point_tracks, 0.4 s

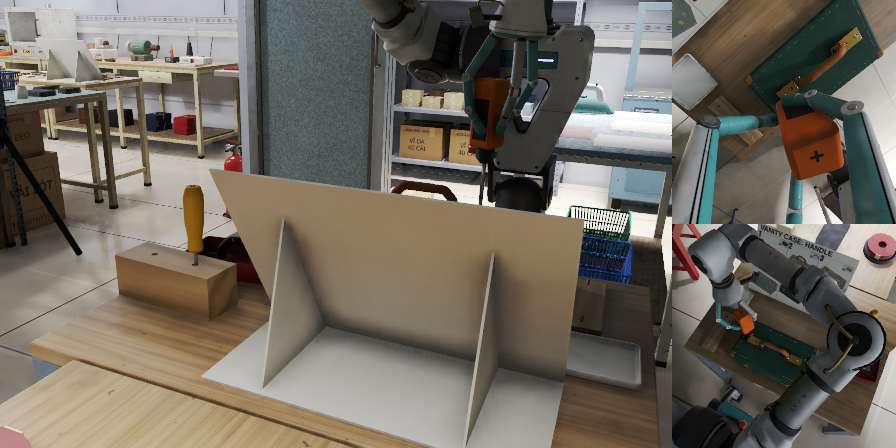R 256 -148 974, -8 91 40, 7 -40 92, 31, tips 0 -10 195, 26 -13 194, -3 25 195. Camera 1222, 1 -95 -32
0: (512.0, 52.1, 0.926)
1: (499.8, 134.0, 0.951)
2: (494.3, 125.7, 0.998)
3: (0.000, -0.010, 0.195)
4: (0.026, -0.013, 0.194)
5: (-0.003, 0.025, 0.195)

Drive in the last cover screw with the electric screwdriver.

0: (511.2, 55.9, 0.928)
1: (498.3, 136.2, 0.960)
2: (494.4, 130.3, 0.993)
3: (0.000, 0.006, 0.189)
4: (-0.011, -0.006, 0.184)
5: (0.011, -0.007, 0.184)
